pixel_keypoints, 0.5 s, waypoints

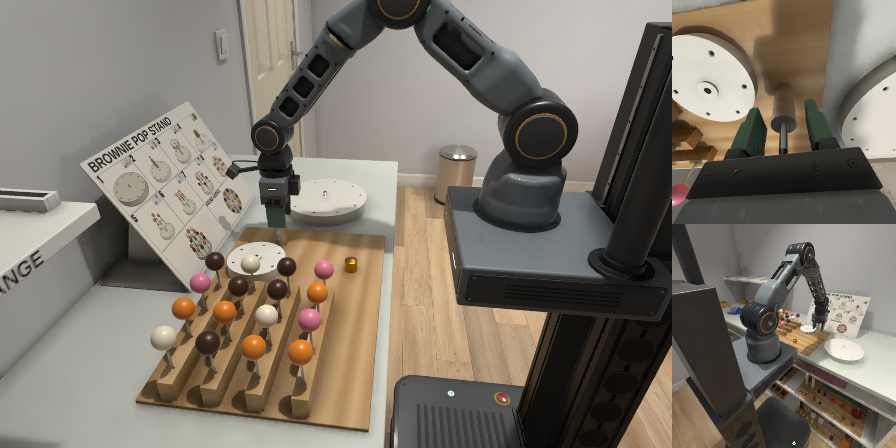R -125 -19 944, 0 86 50, 8 -50 86, 49. Base. Camera 539, -1 -86 -50

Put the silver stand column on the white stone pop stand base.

R439410500442489523444483478 B500500500
